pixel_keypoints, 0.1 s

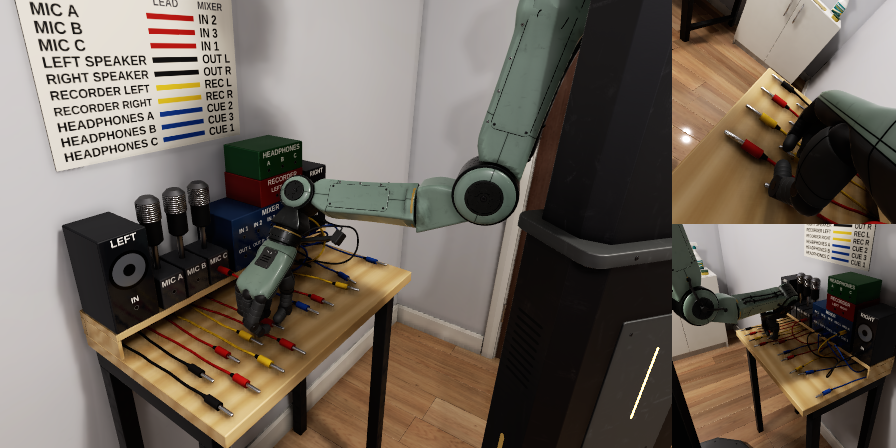R -126 201 831, -2 92 39, -57 31 -76, 5, tips 22 39 129, 24 74 131, 7 52 90, -14 48 80. Base. Camera 539, 2 -92 -39

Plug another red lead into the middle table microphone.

R433576500440653497433660503t500500500i500500500m500500500r500500500
